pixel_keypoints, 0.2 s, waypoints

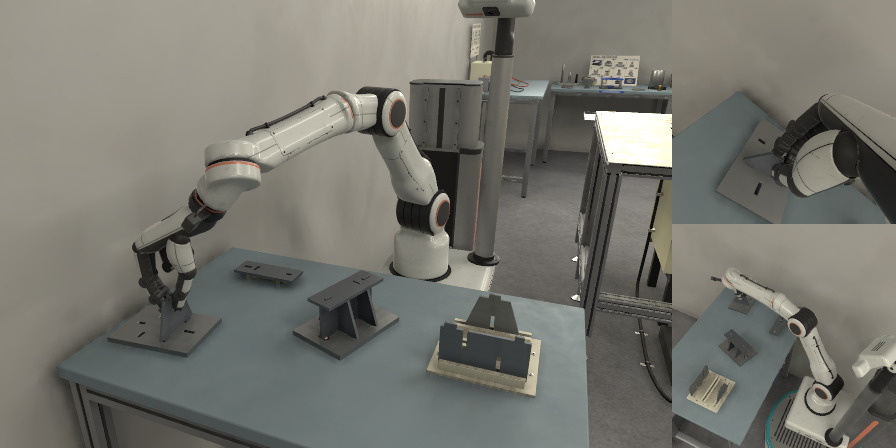R -301 139 948, 0 93 38, -96 -11 27, 0, tips 21 56 176, 34 77 178, 8 76 178, -14 61 79, -31 60 72. Base. Camera 547, -2 -93 -37

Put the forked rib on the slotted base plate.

R329526502341615502332612502t505531487i496483493m500485492r499500500l501500500 B500500500
